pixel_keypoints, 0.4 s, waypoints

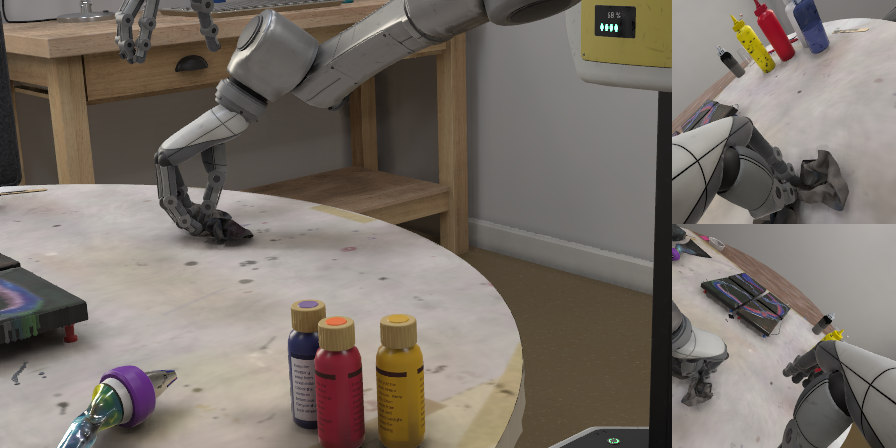R -211 -235 1440, 5 96 26, -78 20 -59, 104, tips 9 -10 133, 25 112 135, 7 113 135, -11 113 131. L -172 -5 1337, 5 96 26, 99 -9 13, 0, tips 17 -43 134, 26 -56 136, 5 -53 136, -11 -52 131. Camera 357, -5 -96 -26

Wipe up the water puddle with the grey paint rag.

R334118500381229500300243500 L336352494356495495335497494t503474488i495517493m500509495r500500500
